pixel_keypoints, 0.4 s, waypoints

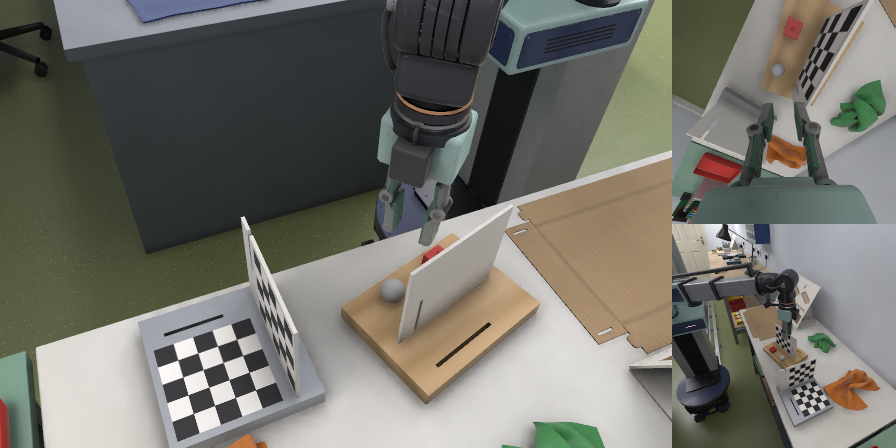R 77 -3 596, -3 68 73, 89 35 -29, 27. Camera 615, 3 -68 -73

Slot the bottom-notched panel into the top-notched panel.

R668347527624466531657504514
